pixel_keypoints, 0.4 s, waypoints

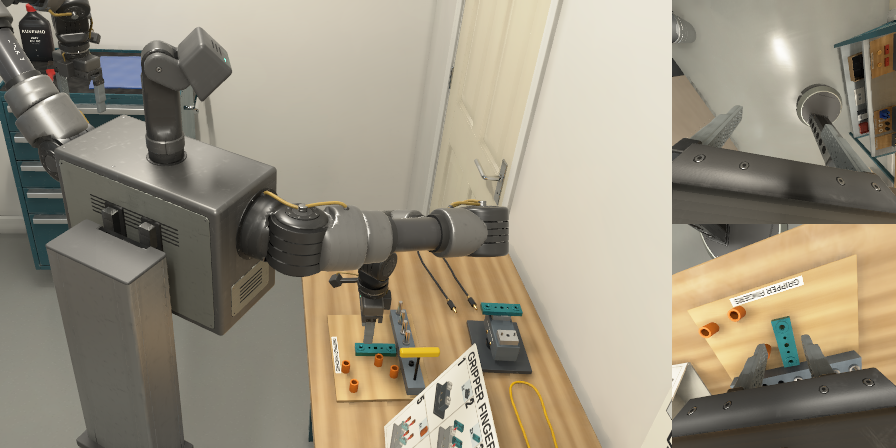R 74 250 1617, -6 82 56, -3 -57 82, 48. L -624 -304 1691, -6 82 57, 87 32 -37, 110. Base. Camera 1201, 6 -82 -57

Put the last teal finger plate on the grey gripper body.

R532625519528696519526667518 L241246499 B500500500
